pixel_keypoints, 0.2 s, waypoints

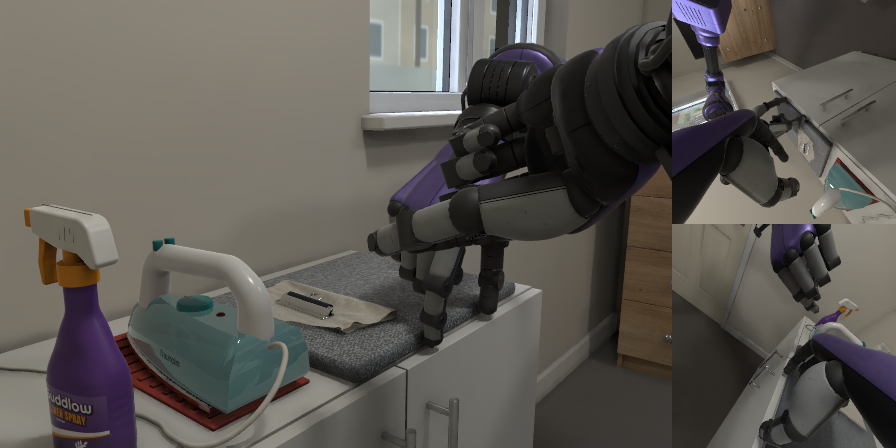R 171 120 815, 1 98 20, -65 16 -74, 80, tips 28 9 218, 27 155 220, 11 76 128, -17 71 113, -37 69 102. L 73 15 584, -83 30 48, -51 -2 -86, 23, tips 26 -47 218, 26 -116 219, 11 -77 130, -17 -70 116, -38 -68 104. Camera 1112, -1 -98 -20

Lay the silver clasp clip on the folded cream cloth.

R621501506637614508599644505t498499500i499501500m500500500r500500500l500500501 L693463500t500500500i500499500m500500500r500499500l501500499
